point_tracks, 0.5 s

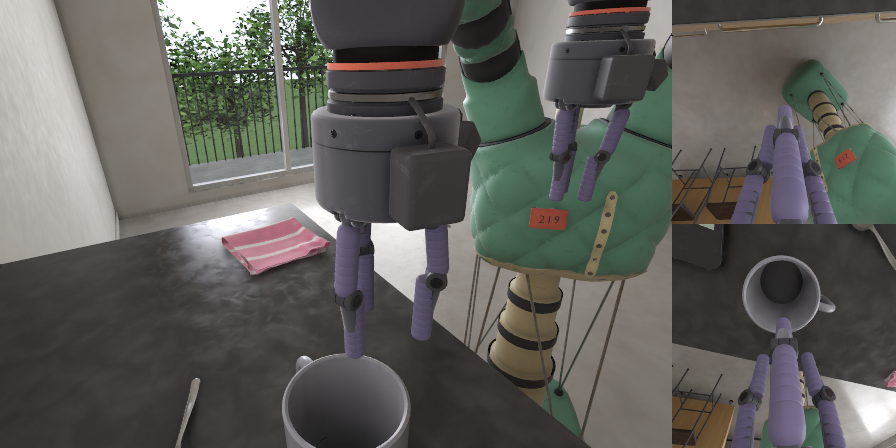R 32 67 277, 3 91 41, -98 -5 20, 44. L 256 -41 424, 3 91 41, -80 -22 56, 19. Camera 333, -3 -91 -41
0: (382.4, 151.7, 0.228)
1: (425.1, 321.3, 0.271)
2: (336.1, 312.2, 0.283)
10: (594.1, 68.4, 0.375)
11: (548.1, 182.9, 0.435)
12: (588.5, 188.9, 0.413)

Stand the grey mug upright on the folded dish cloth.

0: (379.7, 237.7, 0.252)
1: (419.3, 381.1, 0.295)
2: (337.5, 370.1, 0.307)
10: (593.9, 68.6, 0.375)
11: (547.9, 183.0, 0.435)
12: (588.3, 189.1, 0.413)
